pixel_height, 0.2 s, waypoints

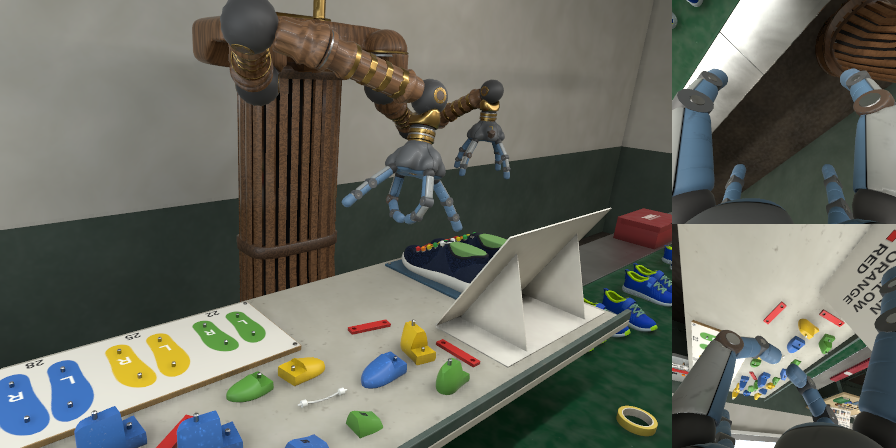R 166 319 1028, -16 94 -30, 40 -22 -89, 17, tips 0 -18 163, 145 0 158, 0 18 163, -146 0 157. L 559 337 1800, 0 100 0, -79 0 -62, 195, tips 0 110 179, 110 0 179, 0 -110 179, -110 0 179. Base. Camera 557, 1 31 95, 100 -4 0

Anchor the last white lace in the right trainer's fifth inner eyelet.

R394237220506506495501t500500500i500500500m500501500r500500500 L480168220500500500500 B500500500
